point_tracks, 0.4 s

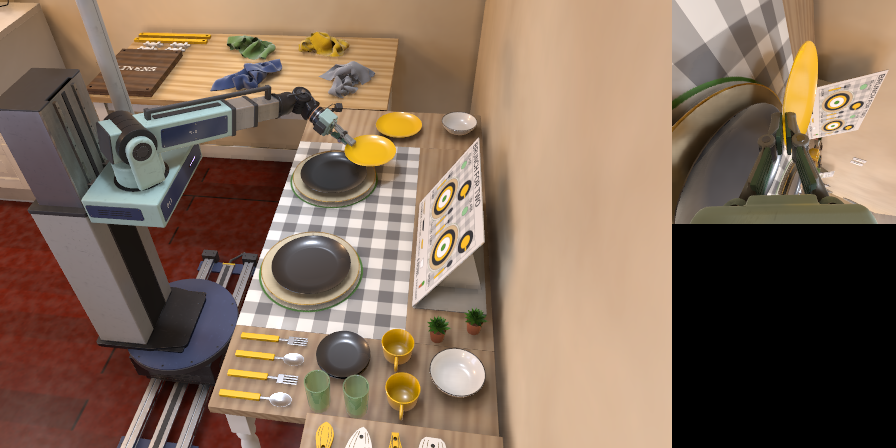R 48 -275 1890, 76 65 -7, 34 -49 -81, 3. Camera 1181, -4 -73 -68
0: (322.3, 119.5, 1.899)
1: (348.0, 143.9, 1.899)
2: (350.4, 139.9, 1.881)

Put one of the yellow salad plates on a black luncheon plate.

0: (315.7, 133.6, 1.827)
1: (338.3, 162.0, 1.814)
2: (340.0, 158.7, 1.796)
